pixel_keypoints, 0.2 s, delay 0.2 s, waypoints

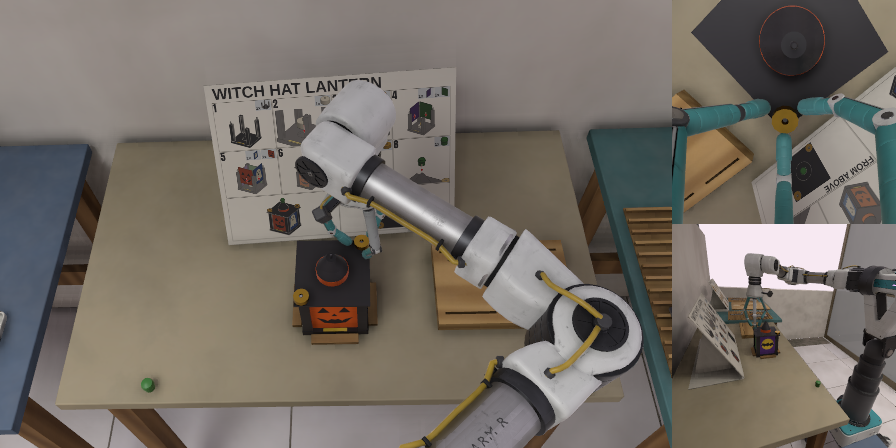R 42 29 1076, 5 55 83, -33 -78 53, 30, tips 0 -21 199, 19 10 199, -19 11 199. Base. Camera 1048, -4 -55 -83

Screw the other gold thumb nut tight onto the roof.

R523460501540526510509522491t500501500i500500500m501499500 B500501500
